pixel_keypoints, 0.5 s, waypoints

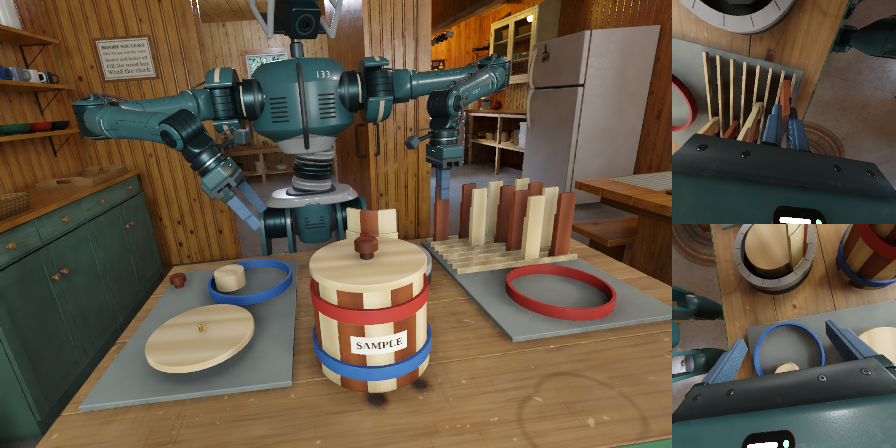R -158 -20 731, 61 73 31, 11 31 -94, 110. L 260 -73 881, 8 95 32, -12 -31 95, 8. Base. Camera 372, -8 -94 -32

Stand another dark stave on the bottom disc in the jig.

R380415500 L603354485602430481605432489 B500500500
